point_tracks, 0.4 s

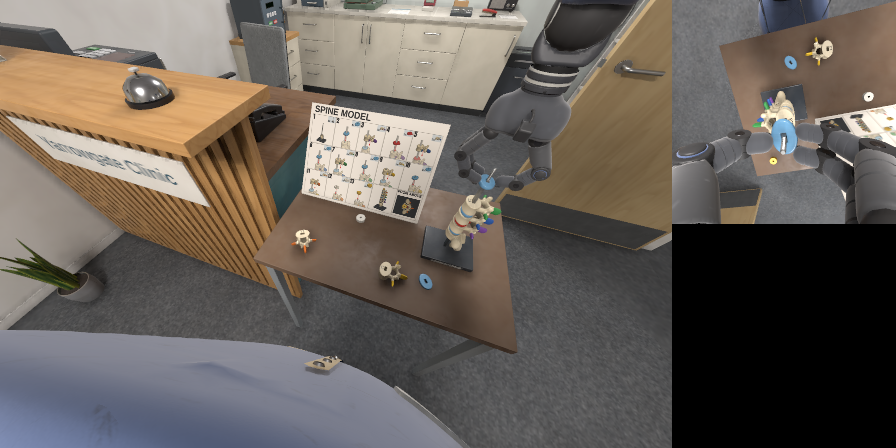R 323 -92 479, 3 66 75, -81 -42 40, 24, tips 0 -24 158, 15 22 160, -15 22 160. Base. Camera 575, 0 -63 -78
0: (519.0, 124.7, 0.389)
1: (497.5, 183.8, 0.470)
2: (475.2, 176.7, 0.488)
3: (0.000, -0.024, 0.158)
4: (0.015, 0.022, 0.160)
5: (-0.015, 0.022, 0.160)
base: (0.000, 0.000, 0.000)

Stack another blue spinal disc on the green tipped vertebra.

0: (515.2, 130.0, 0.396)
1: (490.8, 186.0, 0.481)
2: (476.4, 181.3, 0.493)
3: (0.000, -0.021, 0.157)
4: (0.015, 0.019, 0.159)
5: (-0.015, 0.020, 0.159)
